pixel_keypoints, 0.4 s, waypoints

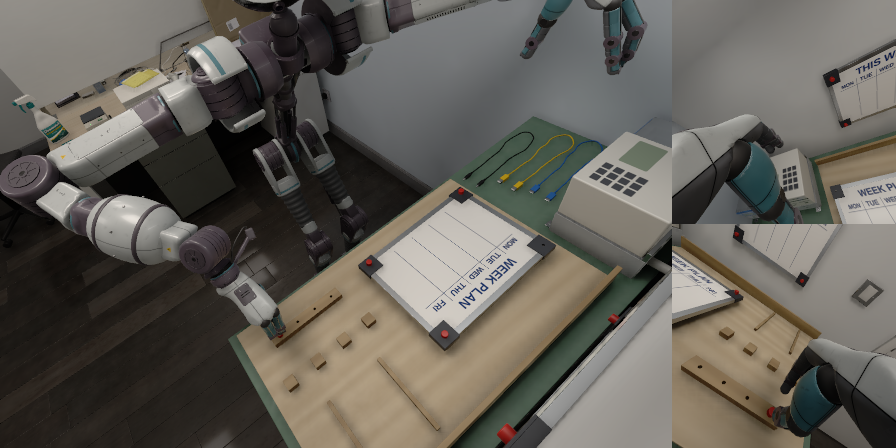R -151 242 883, 18 63 76, 62 53 -58, 11, tips 21 36 153, 23 81 155, 9 55 92. L 416 -299 642, 17 63 75, -77 -39 50, 119, tips 22 14 152, 30 -130 154, 6 -130 154. Base. Camera 891, -18 -63 -76

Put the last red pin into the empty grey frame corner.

R411622493426648497434665491t500500500i500500499m500500500 L756138500 B500500500
